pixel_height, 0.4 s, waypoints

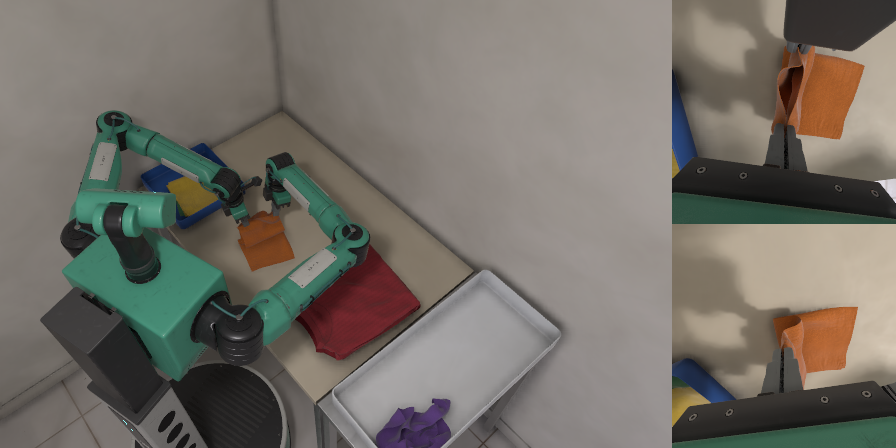R -206 1440 1174, -16 98 -7, 43 1 -90, 2. L -303 1438 1130, 14 99 6, 39 0 -92, 2. Base. Camera 1543, 0 79 61, 100 0 0

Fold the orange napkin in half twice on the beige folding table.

R270201111500500500498 L240211112500500500499 B500500500
